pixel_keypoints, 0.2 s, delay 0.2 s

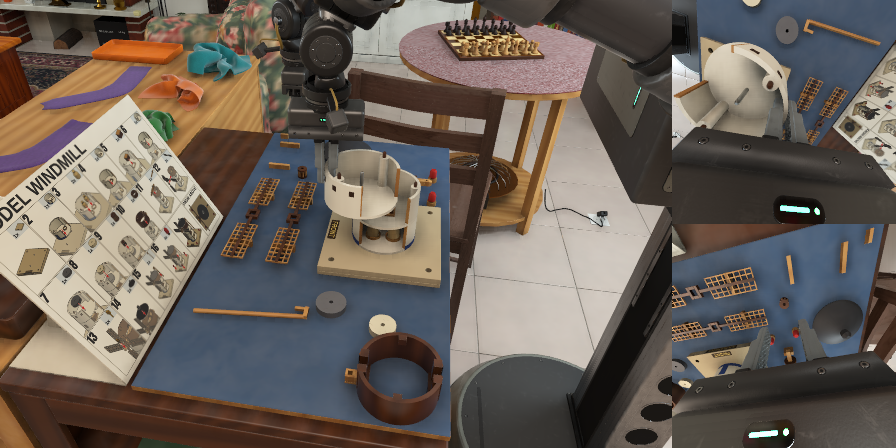R -78 -231 1116, -1 79 61, 14 -60 79, 40. L -15 -80 831, -1 80 60, -100 -4 4, 6. Base. Camera 661, 1 -79 -61

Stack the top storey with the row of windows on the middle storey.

R461258500 L520282572513380571522386561 B500500500
